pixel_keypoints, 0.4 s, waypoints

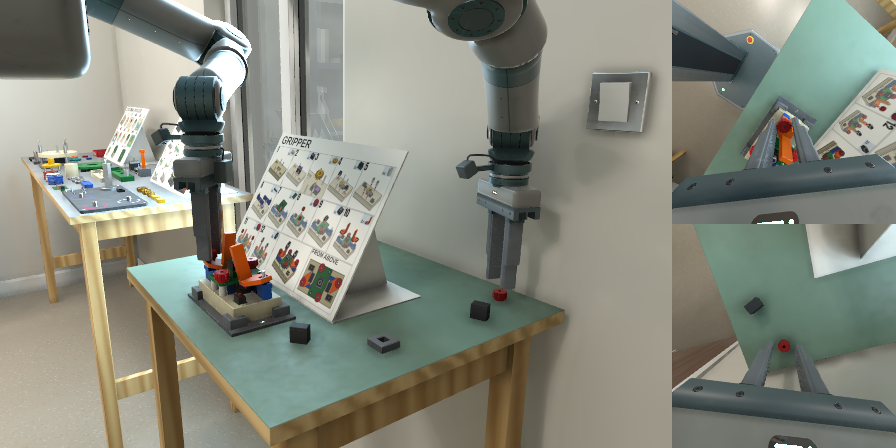R 289 92 918, 0 97 26, -20 -25 95, 40. L -221 46 918, 0 97 25, 21 -24 95, 30. Base. Camera 367, 0 -97 -25

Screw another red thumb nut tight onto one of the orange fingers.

R668478500 L370437500372532493375541508 B500500500
